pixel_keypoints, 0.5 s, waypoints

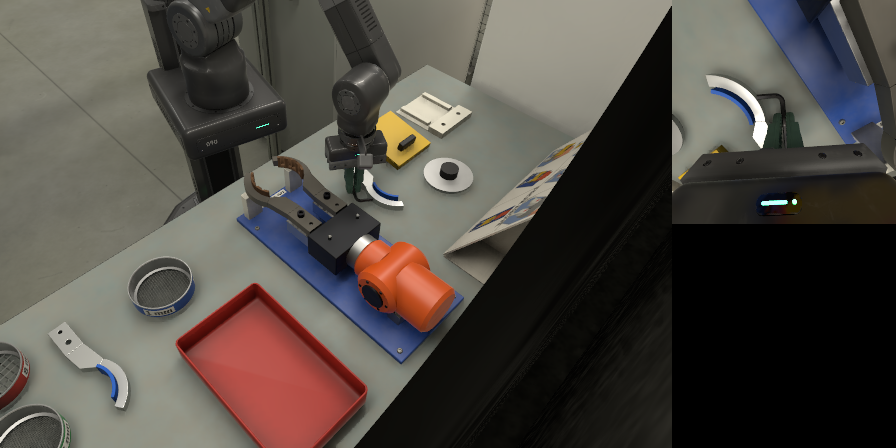R 35 -78 993, -2 65 76, -98 15 -16, 6. Base. Camera 723, 2 -65 -76

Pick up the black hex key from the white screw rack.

R521321404523400412513400415
